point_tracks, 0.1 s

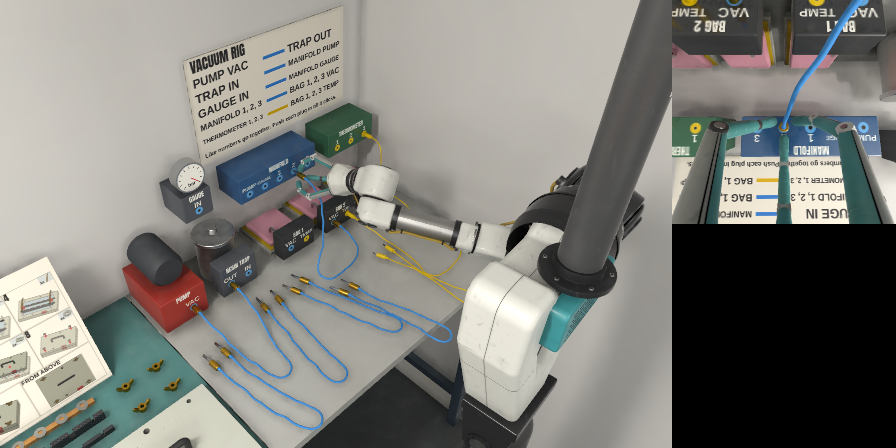R -86 -127 1564, -64 -11 76, -76 -6 -65, 26, tips 0 -19 199, 17 10 200, -16 10 199. Base. Camera 1101, 0 -77 -64
0: (331.3, 178.1, 1.472)
1: (309.5, 176.6, 1.578)
2: (295.9, 174.8, 1.549)
3: (0.000, -0.019, 0.199)
4: (0.017, 0.010, 0.200)
5: (-0.016, 0.010, 0.199)
base: (0.000, 0.000, 0.000)

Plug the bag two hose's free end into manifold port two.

0: (331.7, 180.1, 1.474)
1: (309.7, 177.2, 1.579)
2: (296.2, 175.4, 1.549)
4: (0.017, 0.011, 0.200)
5: (-0.016, 0.009, 0.199)
